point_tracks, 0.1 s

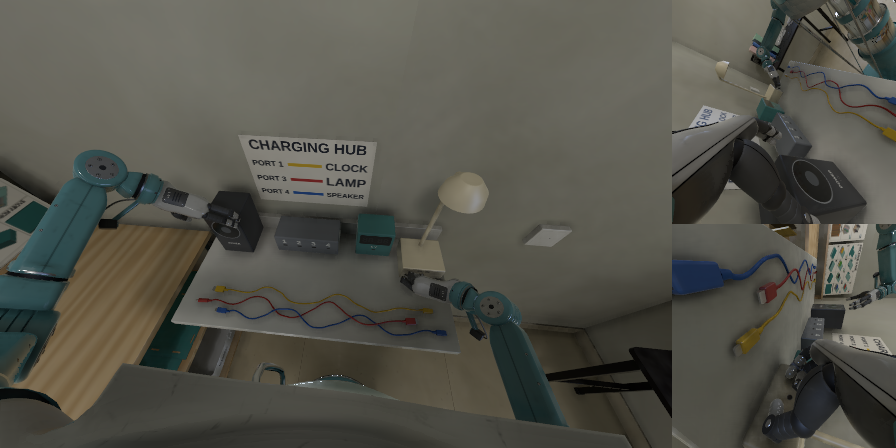R 246 156 661, 11 -12 99, -99 -12 9, 23, tips 17 21 107, 17 73 108, 6 44 75. L -322 -7 582, 3 33 94, -100 -8 6, 96, tips 15 18 120, 21 -111 121, 4 -112 123. Base. Camera 631, 0 -63 -77
0: (431.1, 293.6, 0.543)
1: (425.7, 277.0, 0.659)
2: (410.9, 275.0, 0.663)
3: (0.017, 0.021, 0.107)
4: (0.017, 0.073, 0.108)
5: (0.006, 0.044, 0.075)
10: (179.3, 200.5, 0.469)
11: (189.7, 218.6, 0.586)
12: (232.6, 222.0, 0.579)
13: (0.015, 0.018, 0.120)
14: (0.021, -0.111, 0.121)
15: (0.004, -0.112, 0.123)
base: (0.000, 0.000, 0.000)

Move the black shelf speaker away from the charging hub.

0: (430.9, 289.6, 0.550)
1: (424.6, 273.7, 0.667)
2: (411.4, 272.0, 0.670)
3: (0.017, 0.023, 0.106)
4: (0.017, 0.068, 0.108)
5: (0.007, 0.044, 0.075)
13: (0.016, 0.018, 0.119)
15: (0.004, -0.111, 0.123)
